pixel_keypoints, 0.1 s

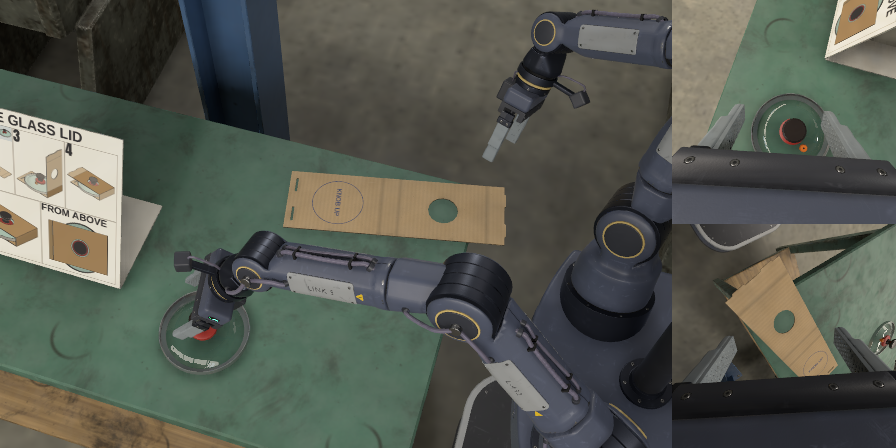R 300 -144 1540, -31 78 54, -50 35 -79, 110. L -241 134 1386, -60 36 71, 12 -84 52, 86. Camera 1394, -1 -53 -85

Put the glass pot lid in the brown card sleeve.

R704291514684368510659386508 L396576516363579512359661514
